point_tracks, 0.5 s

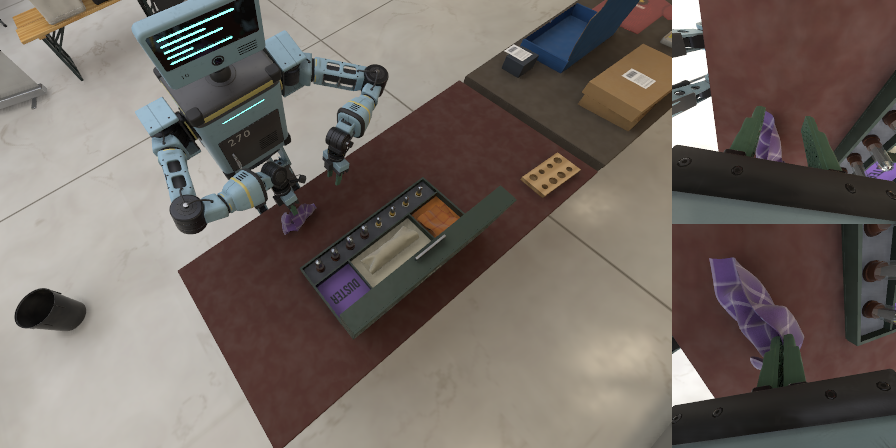R -167 -51 1272, 24 61 76, 56 55 -62, 2. L -8 -190 1319, -8 56 83, 60 68 -41, 44. Base. Camera 2036, -9 -45 -89
0: (282.3, 189.7, 1.182)
1: (291.8, 208.9, 1.279)
2: (294.5, 211.8, 1.265)
10: (335.2, 156.0, 1.220)
11: (337.6, 182.1, 1.306)
12: (328.4, 172.4, 1.332)
base: (0.000, 0.000, 0.000)

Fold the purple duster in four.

0: (282.3, 189.7, 1.182)
1: (291.8, 208.8, 1.280)
2: (294.5, 211.9, 1.265)
